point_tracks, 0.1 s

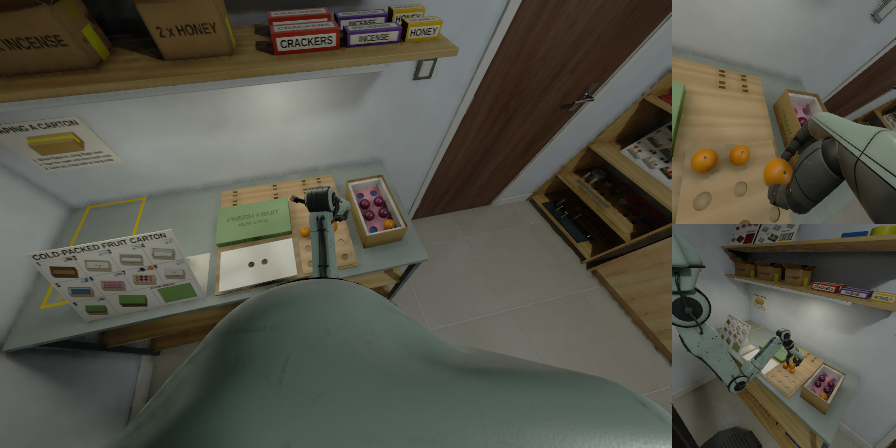R -17 -2 855, -8 65 76, 49 -63 60, 25, tips 19 26 149, 20 86 150, 8 54 76, -13 52 68. Base. Head -12 57. Camera 890, 0 -54 -84
0: (333.0, 199.7, 0.764)
1: (327.6, 226.3, 0.842)
2: (333.6, 218.8, 0.868)
3: (0.019, 0.026, 0.149)
4: (0.020, 0.086, 0.150)
5: (0.008, 0.054, 0.076)
6: (-0.013, 0.052, 0.068)
base: (0.000, 0.000, 0.000)
head: (-0.203, 0.999)

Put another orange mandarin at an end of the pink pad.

0: (347.8, 195.6, 0.767)
1: (342.1, 221.2, 0.850)
2: (345.8, 216.2, 0.868)
3: (0.020, 0.036, 0.147)
4: (0.021, 0.075, 0.148)
head: (-0.205, 0.999)
